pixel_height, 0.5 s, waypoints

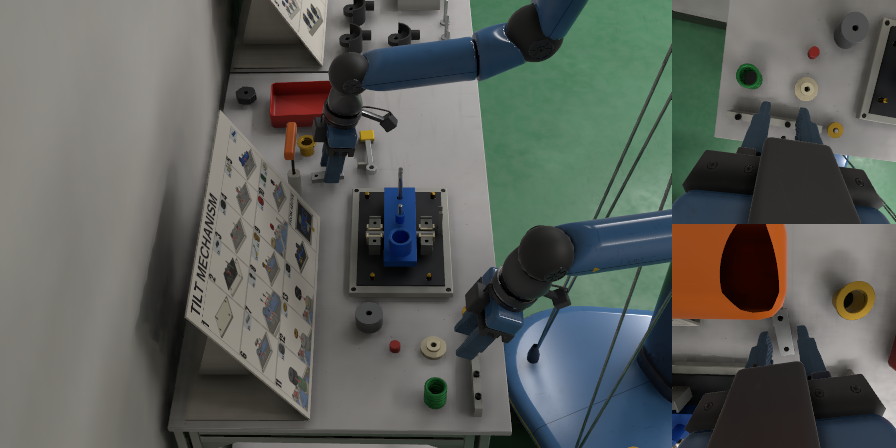R -60 1264 1300, -20 98 -3, -15 0 99, 34. L 152 1205 859, -43 90 2, 4 0 100, 35. Base. Camera 1286, -3 74 68, 100 4 0

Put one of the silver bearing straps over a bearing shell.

R329169021500500500475 L466338081500500500500 B500500500
